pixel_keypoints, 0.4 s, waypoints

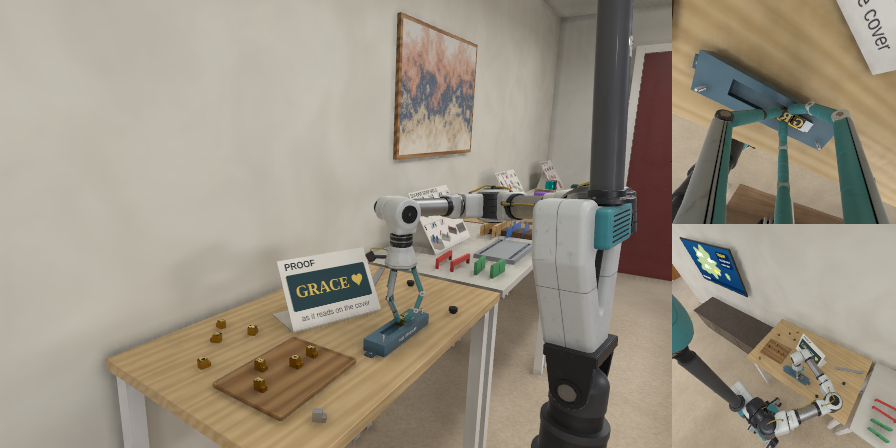R 175 254 1194, 2 98 21, 61 -17 77, 14, tips 0 -11 198, 14 6 199, -14 6 199. Base. Camera 544, 0 -98 -21

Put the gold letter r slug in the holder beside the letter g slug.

R564575503561638508565635498t500501500i495499498m505498498
